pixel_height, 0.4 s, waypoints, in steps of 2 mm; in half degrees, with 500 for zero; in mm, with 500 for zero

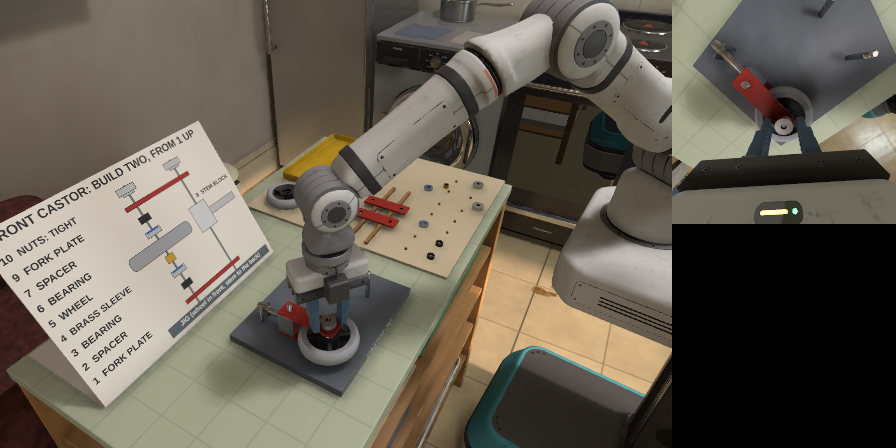R -15 569 528, 0 100 0, 92 0 39, 35. Camera 1453, 0 59 81, 100 1 0

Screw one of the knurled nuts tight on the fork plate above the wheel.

R327318442500388500501
